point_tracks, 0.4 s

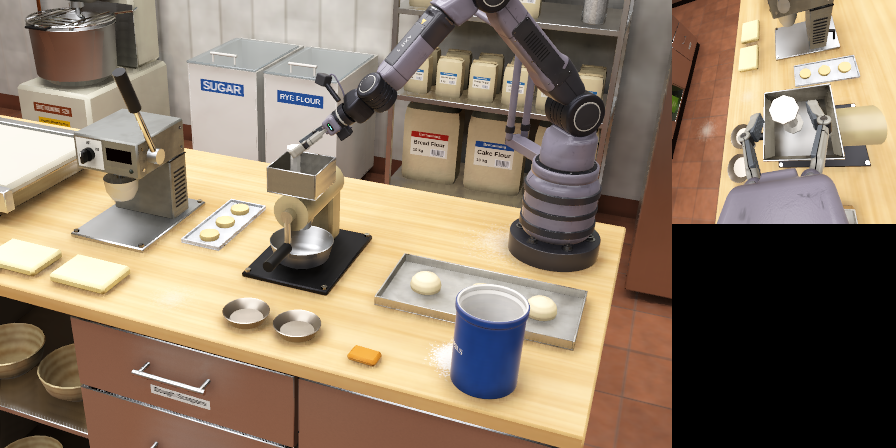R -71 -159 1663, -75 47 46, 26 -43 87, 56. Camera 1801, 2 -89 -45
0: (345.0, 113.5, 1.608)
1: (294.7, 151.5, 1.630)
2: (305.6, 138.6, 1.696)

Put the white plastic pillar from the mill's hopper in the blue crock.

0: (339.2, 116.7, 1.614)
1: (289.1, 154.4, 1.636)
2: (300.2, 141.4, 1.702)
